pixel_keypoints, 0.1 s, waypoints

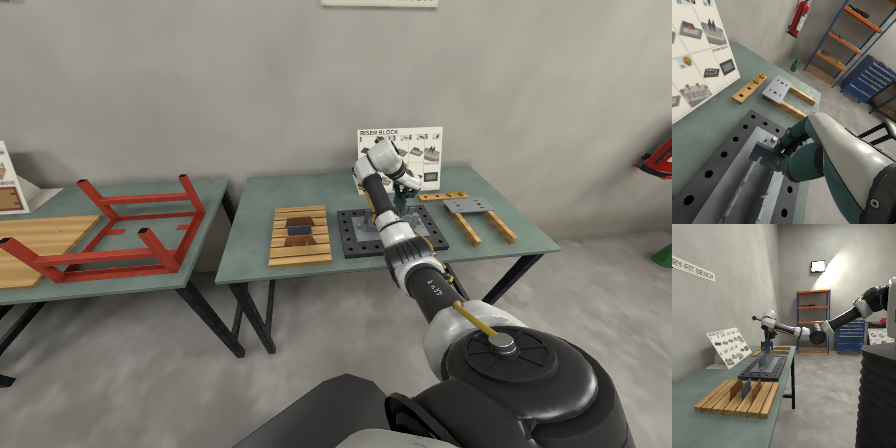R 236 -105 804, 0 58 82, 99 -12 9, 0, tips 15 39 124, 24 53 125, 5 54 125, -9 40 59, -21 40 54. Base. Head -32 42. Camera 636, 1 -73 -69

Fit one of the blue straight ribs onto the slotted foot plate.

R574421516563459515568458514t502518492i498490496m500491495r500500500l500500500 B499500500 E505500
